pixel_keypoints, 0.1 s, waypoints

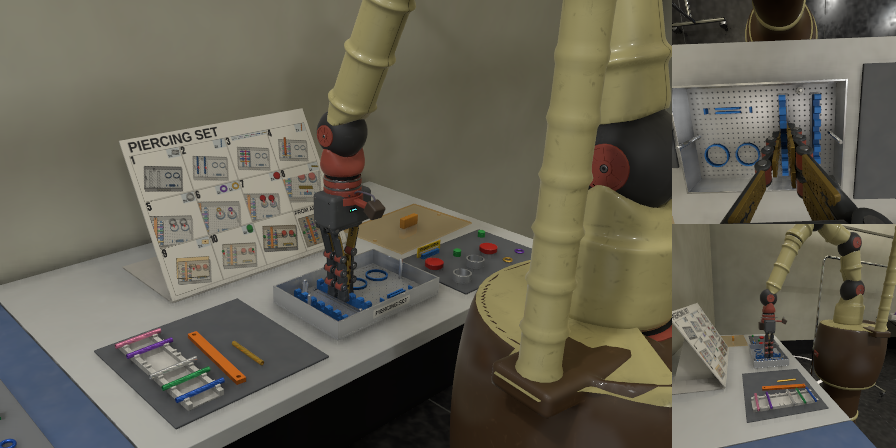R 12 110 1257, 1 93 36, -74 25 -63, 9. Base. Camera 605, 2 -93 -37

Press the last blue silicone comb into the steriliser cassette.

R506497499510590496502595501 B501500500
